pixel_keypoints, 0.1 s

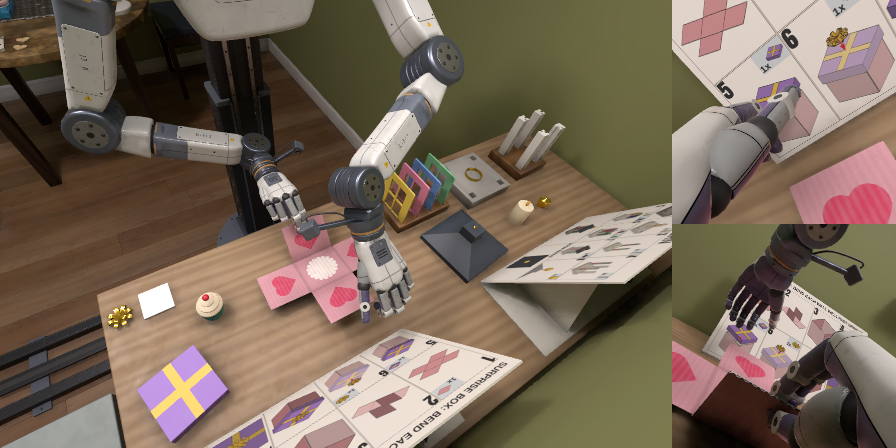R -81 6 765, 36 91 21, 32 9 -94, 0, tips 14 41 124, 23 51 125, 7 52 125, -10 43 55, -22 42 51. L 64 134 656, -7 59 80, -55 -69 46, 0, tips 65 -96 80, 23 -80 105, 4 -84 111, -14 -78 106, -32 -68 91. Camera 687, 8 -60 -80

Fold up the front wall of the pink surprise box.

R443429500463502500465503500t508526488i497489495m497483489r500500500l500500500 L542556501528596500534608500t500500499i500500501m500500500r500500500l500500500
